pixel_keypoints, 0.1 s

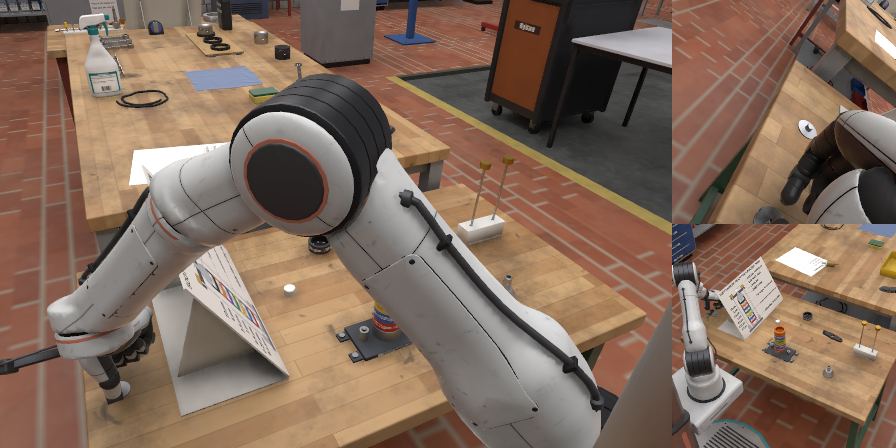R -378 271 850, -2 84 55, -38 -51 77, 5, tips 25 47 155, 25 86 157, 9 61 106, -14 57 94, -30 56 84. Base. Camera 725, 3 -84 -55

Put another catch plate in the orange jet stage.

R265658501t500500500i500500500m500500500r500500500l500500500
